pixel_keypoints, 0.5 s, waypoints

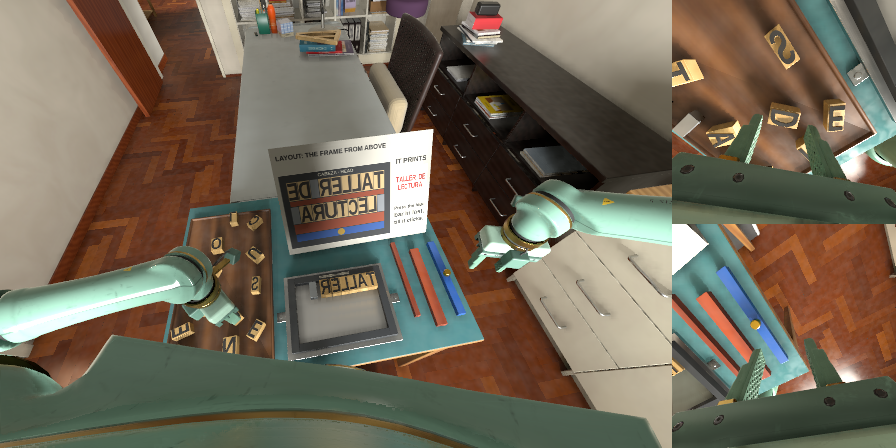R 345 93 572, 0 57 82, 99 11 -8, 50. L -253 199 579, 0 56 83, 73 56 -38, 53. Base. Camera 654, 0 -56 -83

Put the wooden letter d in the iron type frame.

R679518500 L375607550404646542386616540 B500500500
